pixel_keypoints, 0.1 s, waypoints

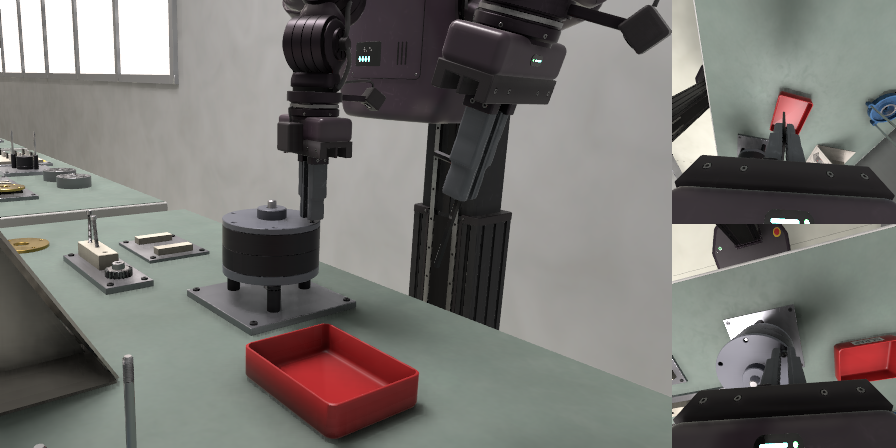R -32 -19 780, -3 97 22, 54 20 -82, 9. L 104 -34 487, -23 90 38, -66 14 -74, 5. Base. Camera 293, 4 -97 -22

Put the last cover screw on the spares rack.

R477340499466476489483479511 L673216502618439505629436498 B500501500
